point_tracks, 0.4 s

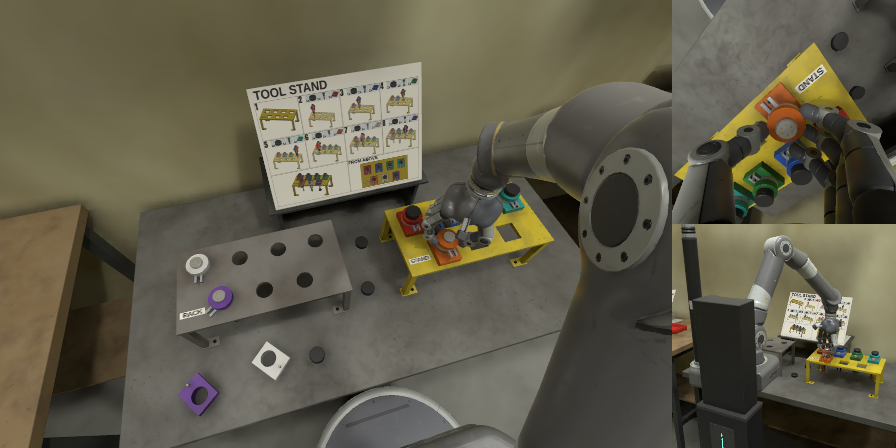R 273 25 741, -1 52 85, -87 -43 26, 42, tips 0 -31 175, 30 29 178, 0 34 179, -30 19 175. Base. Camera 839, 0 -54 -84
0: (469.3, 204.5, 0.639)
1: (463.3, 239.3, 0.733)
2: (437.9, 227.8, 0.749)
3: (0.000, -0.031, 0.175)
4: (0.030, 0.029, 0.178)
5: (0.000, 0.034, 0.179)
6: (-0.030, 0.019, 0.175)
base: (0.000, 0.000, 0.000)

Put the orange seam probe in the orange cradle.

0: (467.5, 207.1, 0.648)
1: (458.8, 239.7, 0.744)
2: (439.7, 231.0, 0.756)
3: (0.000, -0.012, 0.169)
4: (0.030, 0.017, 0.175)
5: (0.000, 0.015, 0.173)
6: (-0.030, 0.018, 0.175)
